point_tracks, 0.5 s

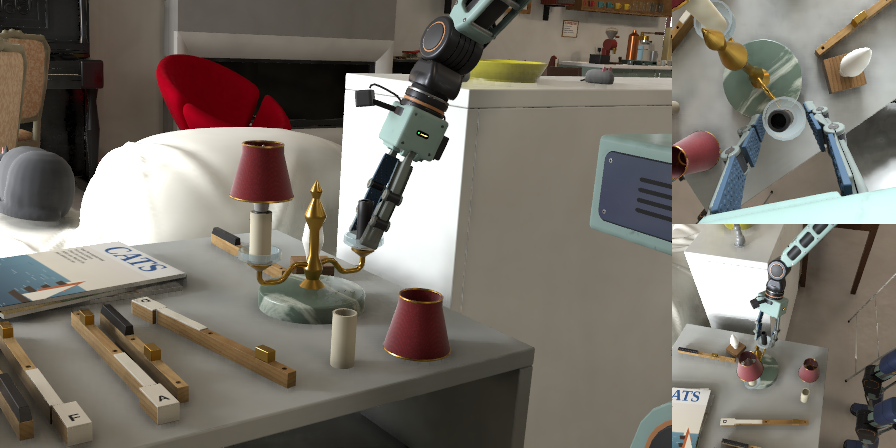R 46 5 1173, -41 90 13, -20 -23 95, 57. Camera 384, 5 -97 -23
0: (401.9, 150.1, 1.158)
1: (373.3, 232.7, 1.137)
2: (360.4, 220.2, 1.210)

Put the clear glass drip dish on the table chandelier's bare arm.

0: (401.8, 152.9, 1.158)
1: (374.4, 236.8, 1.131)
2: (359.3, 221.8, 1.217)
